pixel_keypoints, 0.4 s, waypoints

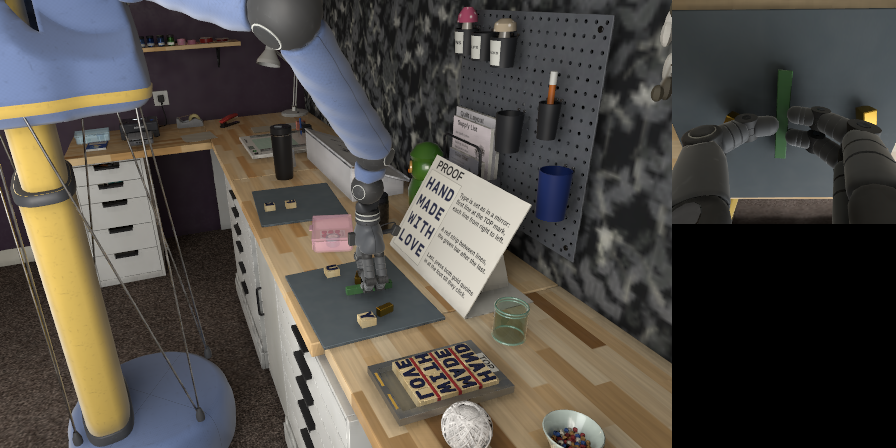R 83 155 1335, 4 91 41, 27 39 -88, 8, tips 0 -18 159, 15 13 161, -15 13 160. Base. Camera 1460, -4 -91 -41

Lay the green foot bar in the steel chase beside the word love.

R531522497531582494533588500t500509495i500492496m500494496 B500500500
